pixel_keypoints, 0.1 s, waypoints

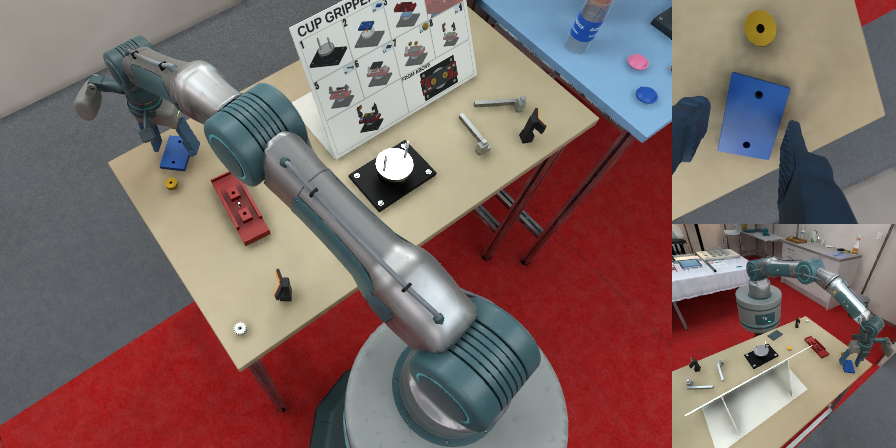R -384 -175 1156, -11 43 89, -98 -17 -4, 66. Base. Camera 991, 0 -45 -89

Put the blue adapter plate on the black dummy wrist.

R313329501344385501305376501 B501500500
